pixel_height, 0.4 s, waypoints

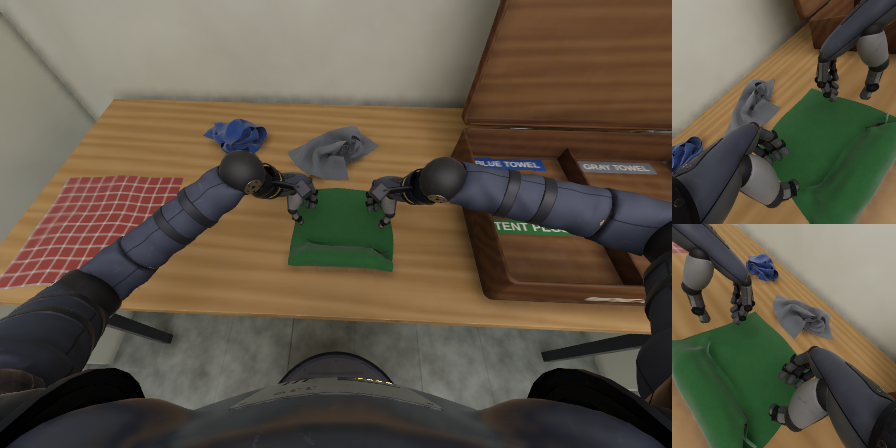R 97 538 362, -14 98 -15, -34 9 94, 36, tips 15 21 125, 21 72 126, 4 72 126, -13 73 122, -28 74 110. L -72 538 371, 13 98 -16, -42 -9 -90, 36, tips 15 -21 124, 21 -72 125, 4 -72 125, -13 -73 121, -28 -74 109. Base. Head 0 58. Camera 621, 0 85 53, 100 0 0

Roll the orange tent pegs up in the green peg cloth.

R385201092520454487500t500500500i500500500m500500500r500500500l500500500 L297198092521546511499t500500500i500500500m500500500r500500500l500500500 B500500500 E500500
